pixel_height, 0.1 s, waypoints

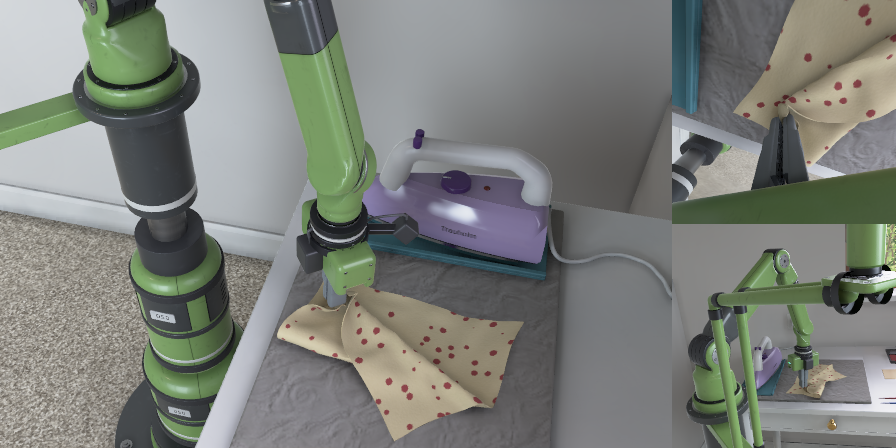R -4 744 614, -4 100 6, 40 7 -91, 3. Camera 769, 0 70 71, 100 0 0

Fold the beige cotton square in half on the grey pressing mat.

R333300025500500500503
